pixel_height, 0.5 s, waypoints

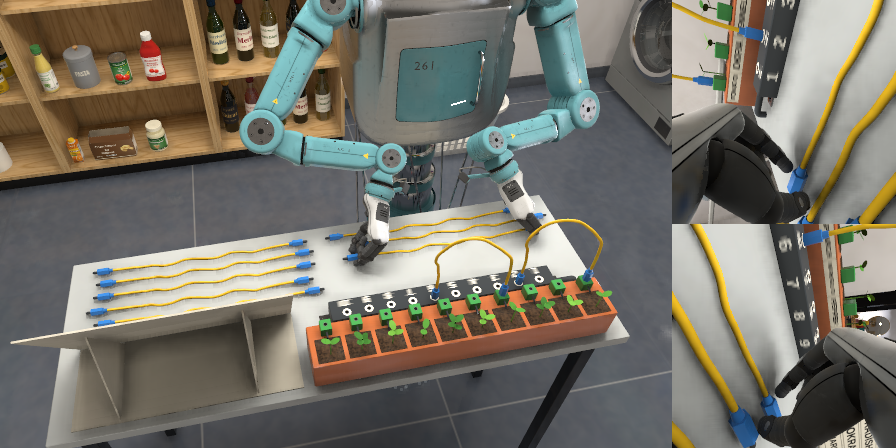R 33 970 826, -56 81 -15, 22 -3 -97, 13, tips 15 27 124, 15 66 126, 7 44 74. L 443 969 913, 57 82 8, -18 3 98, 13, tips 15 -27 124, 15 -67 125, 6 -44 74. Base. Camera 987, -1 72 69, 100 1 0

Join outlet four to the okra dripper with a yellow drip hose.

R355256013500500500495t501505500i501494500m500500500 L530225016500500500496t500496500i500505500m500500500
